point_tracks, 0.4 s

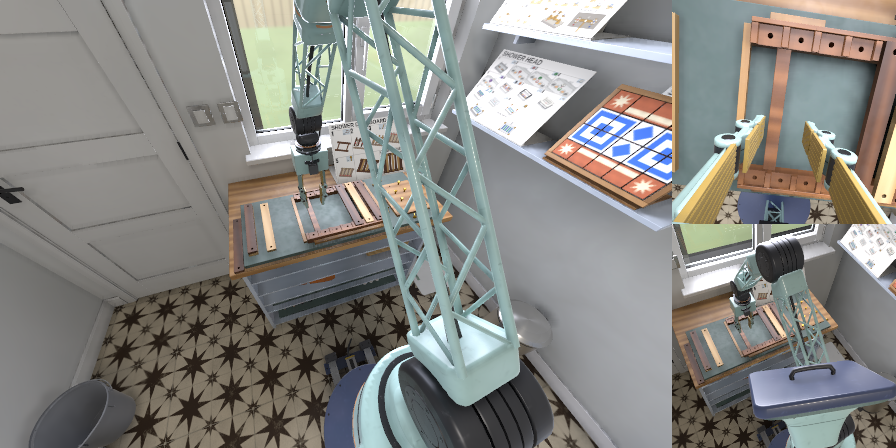R -93 -102 953, 1 68 74, 95 -24 21, 56. Camera 749, 0 -68 -74
0: (310.6, 175.6, 0.864)
1: (304.4, 201.0, 0.945)
2: (321.8, 197.1, 0.961)

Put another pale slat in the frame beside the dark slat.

0: (286.3, 180.1, 0.838)
1: (281.6, 205.9, 0.918)
2: (299.9, 202.0, 0.935)
